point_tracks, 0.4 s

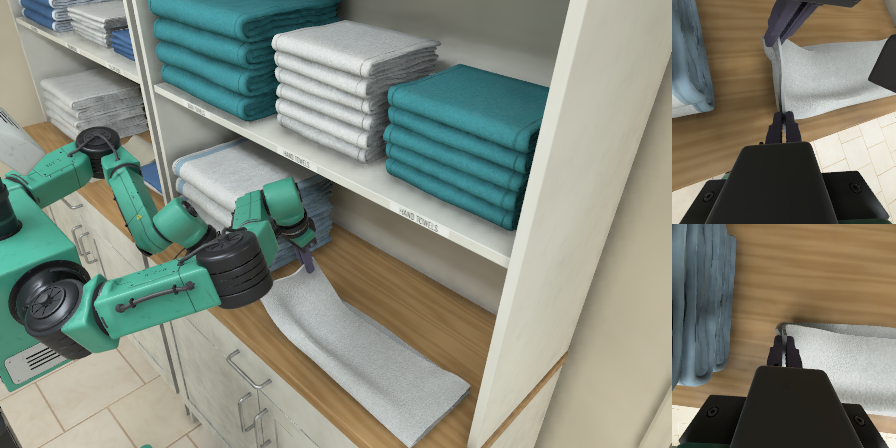R -64 96 1183, 17 65 74, 70 46 -55, 4. L -172 136 1122, 58 63 51, 51 21 -84, 5. Camera 810, 0 -84 -55
0: (294.9, 231.6, 1.094)
1: (303.2, 262.5, 1.190)
2: (310.3, 267.9, 1.177)
10: (215.8, 252.3, 1.061)
11: (257.0, 287.9, 1.112)
12: (252.6, 284.4, 1.132)

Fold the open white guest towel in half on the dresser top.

0: (293.9, 231.4, 1.096)
1: (299.8, 260.4, 1.197)
2: (312.5, 269.9, 1.173)
10: (215.3, 252.3, 1.061)
11: (256.6, 288.0, 1.111)
12: (252.0, 284.3, 1.133)
